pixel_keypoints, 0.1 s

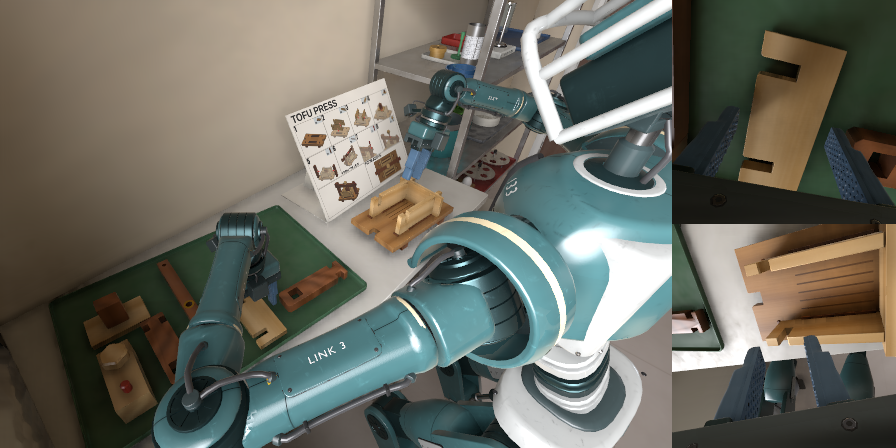R 186 -122 857, -28 86 43, 69 -13 71, 34. L -165 171 712, -4 76 64, 76 -39 51, 74. Base. Camera 1448, 3 -76 -64

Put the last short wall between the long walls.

R589347478559418460571422465 L411567505 B500500500
